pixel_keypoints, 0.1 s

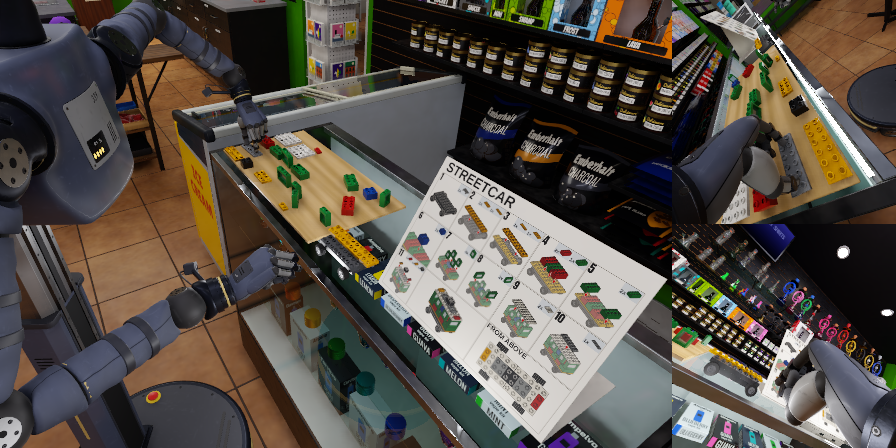R -79 90 913, 77 19 61, 45 -84 -31, 0, tips 21 44 80, 18 47 124, 6 43 74, -10 40 66, -22 39 60. L -273 -254 1480, 0 82 58, -58 -47 66, 31, tips 14 -14 125, 15 -78 125, 6 -43 75, -10 -40 66, -22 -39 60. Base. Camera 674, 0 -82 -58

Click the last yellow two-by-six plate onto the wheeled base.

R407553502459571502463559502t500501500i500500500m500500500r500500500l500500500 L413332498413379500421390496t500500500i500499500m500500500r500500500l500500500 B500500500
